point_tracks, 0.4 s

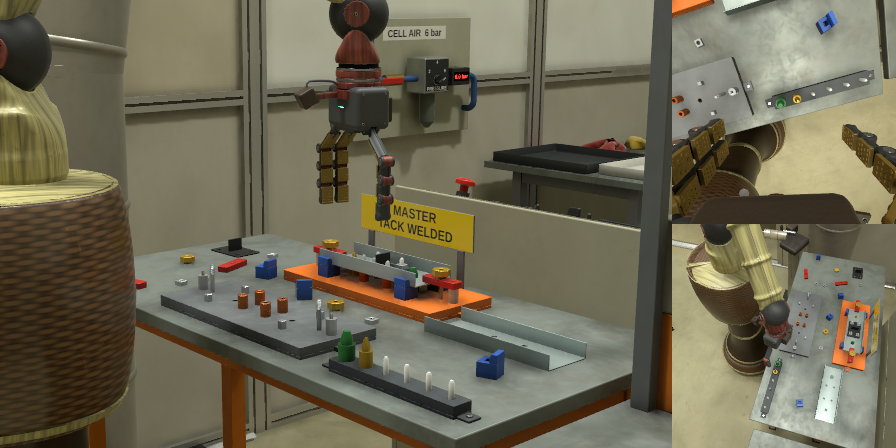R 30 -18 1526, 0 98 20, 46 18 -87, 132. Base. Camera 530, 0 -98 -20
0: (357.0, 126.7, 1.502)
1: (331.8, 201.8, 1.592)
2: (383.0, 220.2, 1.461)
base: (0.000, 0.000, 0.000)

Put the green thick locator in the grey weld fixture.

0: (356.9, 155.2, 1.510)
1: (332.0, 228.3, 1.601)
2: (383.0, 249.0, 1.469)
